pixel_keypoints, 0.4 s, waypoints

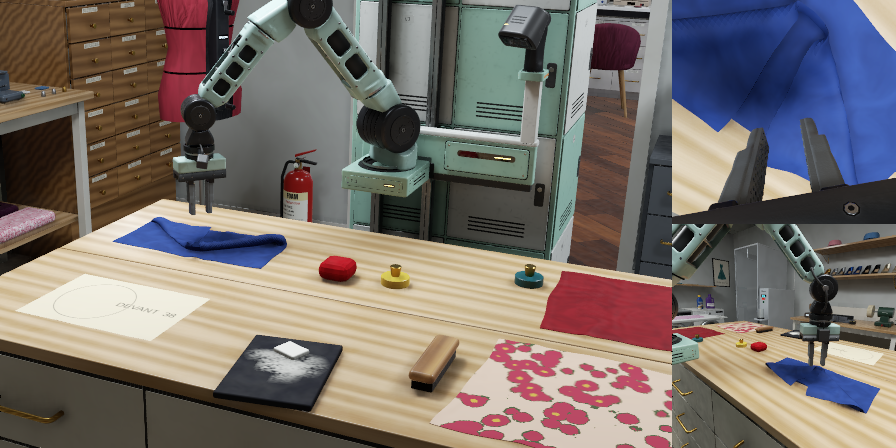R -312 -36 2126, -2 95 31, -90 12 -42, 28. Camera 724, 3 -95 -32

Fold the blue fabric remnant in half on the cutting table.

R368400523381473519360474527
